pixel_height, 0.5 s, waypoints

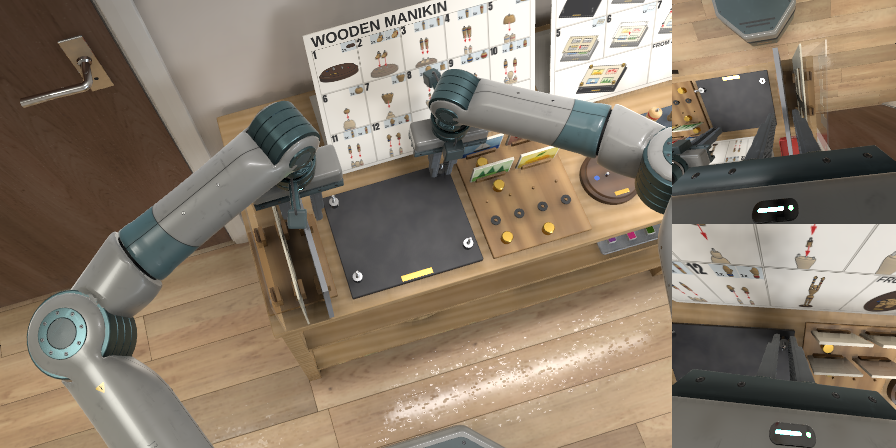R 142 1200 561, 0 100 0, 98 0 20, 17. L -100 999 390, 0 100 0, -96 0 -29, 32. Base. Camera 1233, -5 94 35, 100 5 0

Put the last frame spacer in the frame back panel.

R439168029500500500515 L303214234 B500500500
